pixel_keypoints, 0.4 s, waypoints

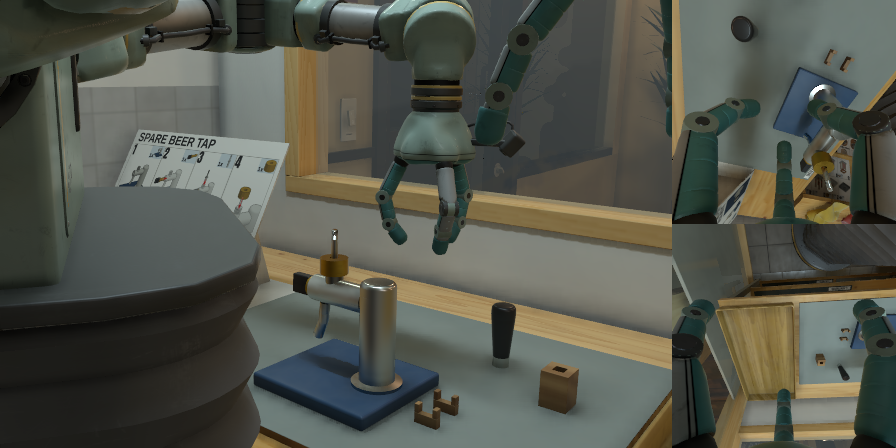R 173 -57 398, -1 98 21, -29 -21 93, 142, tips 0 -82 147, 71 41 147, -71 41 147. L 114 14 832, -1 98 21, 18 21 -96, 56, tips 0 36 146, 31 -18 147, -31 -18 147. Base. Camera 379, 1 -98 -21

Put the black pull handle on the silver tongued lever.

R819089499 L657419532682567554623554510t500500500i500500500m500500500 B500500500
